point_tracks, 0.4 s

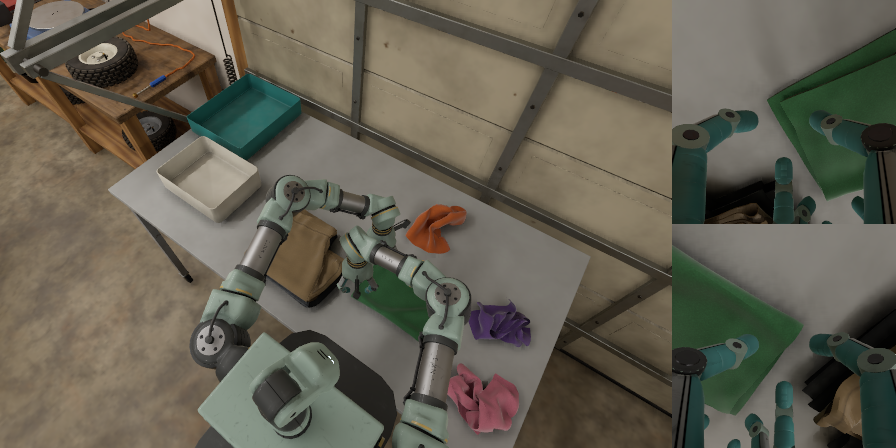R 68 188 1182, 5 58 81, -83 -42 35, 53, tips 0 -35 147, 30 17 147, -30 17 147. L 144 101 1243, 5 58 81, 84 42 -35, 53, tips 0 35 147, 30 -18 146, -30 -17 147. Base. Camera 1959, 0 -56 -83
0: (356.5, 264.4, 1.085)
1: (366.8, 288.9, 1.169)
2: (346.8, 277.7, 1.195)
3: (0.000, -0.035, 0.147)
4: (0.030, 0.017, 0.147)
5: (-0.030, 0.017, 0.147)
10: (380.5, 233.2, 1.146)
11: (388.7, 258.8, 1.230)
12: (369.1, 248.8, 1.256)
13: (0.000, 0.035, 0.147)
14: (0.030, -0.018, 0.146)
15: (-0.030, -0.017, 0.147)
base: (0.000, 0.000, 0.000)

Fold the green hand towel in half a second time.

0: (355.6, 269.5, 1.111)
1: (365.0, 293.4, 1.196)
2: (346.1, 281.4, 1.223)
5: (-0.030, 0.018, 0.147)
10: (379.6, 238.4, 1.171)
11: (387.1, 263.7, 1.254)
12: (368.7, 252.9, 1.282)
13: (0.000, 0.034, 0.147)
